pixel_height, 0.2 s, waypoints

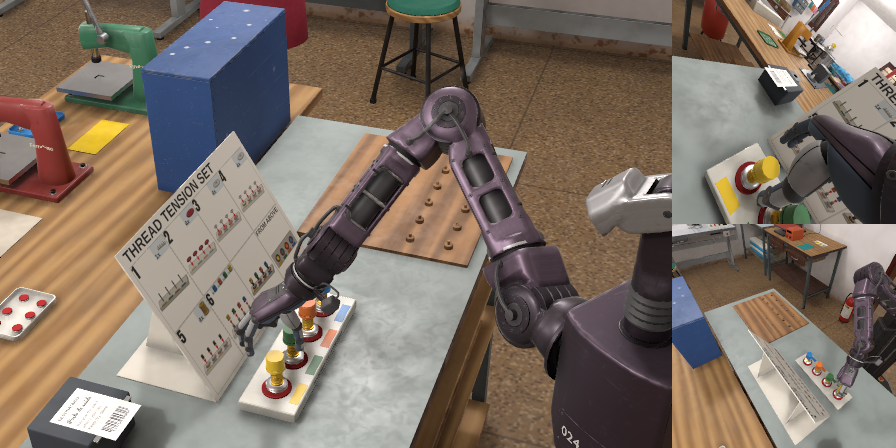R -115 1012 1137, 0 100 0, -100 0 -6, 65, tips 13 0 105, 19 76 106, 5 79 105, -8 34 56, -18 32 51. Base. Camera 1127, -1 57 82, 100 2 0

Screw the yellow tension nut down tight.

R273352099500500500482t500511500i500492499m500489500r500500500l500500500 B500500500
